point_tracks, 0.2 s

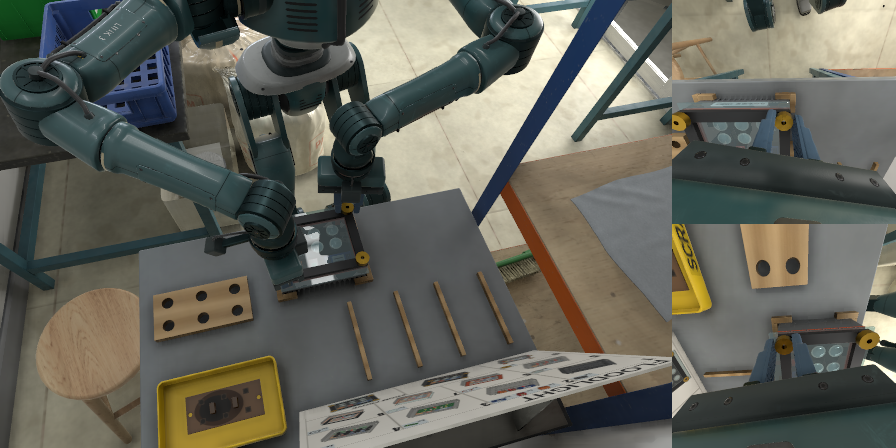R -91 86 711, -1 50 87, -39 -80 46, 23. L 22 -35 783, -3 50 87, 100 2 3, 24. Base. Camera 738, 3 -50 -86
0: (273.9, 240.4, 0.608)
1: (286.2, 283.8, 0.702)
2: (277.9, 262.2, 0.721)
10: (350.7, 165.4, 0.679)
11: (358.1, 204.9, 0.784)
12: (335.1, 204.5, 0.783)
base: (0.000, 0.000, 0.000)

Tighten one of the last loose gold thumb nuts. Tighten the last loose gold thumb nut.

0: (274.4, 241.0, 0.607)
1: (280.9, 289.0, 0.697)
2: (283.1, 257.5, 0.726)
10: (351.3, 165.6, 0.679)
11: (361.4, 211.1, 0.777)
12: (333.8, 199.6, 0.788)
